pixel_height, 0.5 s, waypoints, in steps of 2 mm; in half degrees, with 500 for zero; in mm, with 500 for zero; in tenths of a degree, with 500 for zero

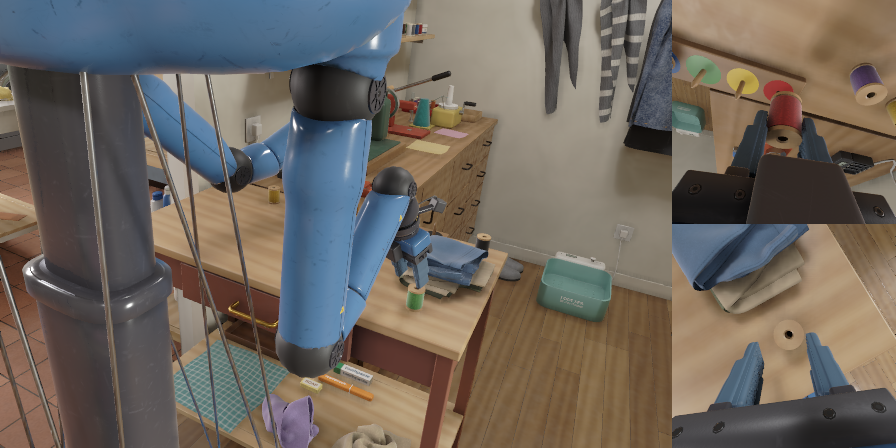R 190 515 902, 29 92 25, 65 0 -76, 46. L 26 484 1343, 13 93 35, -94 0 34, 35. Base. Camera 1419, 3 42 91, 100 -7 0

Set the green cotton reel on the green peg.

R413275452499501501500 L334180468500500500494 B500500500
